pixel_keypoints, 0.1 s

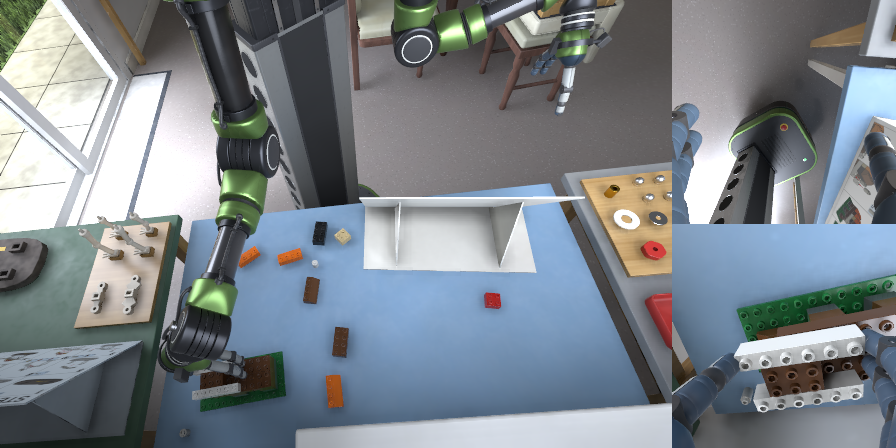R -266 307 757, 8 58 81, 100 -7 -5, 94, tips 0 -43 145, 12 64 145, -12 71 147. L 526 -334 888, 10 51 86, 4 86 -51, 126, tips 0 75 145, 12 -74 147, -12 -74 147. Base. Camera 863, -10 -50 -86

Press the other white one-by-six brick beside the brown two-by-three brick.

R350692498351717498397714498t500510500i500485502m500500500 L733229500 B500500500
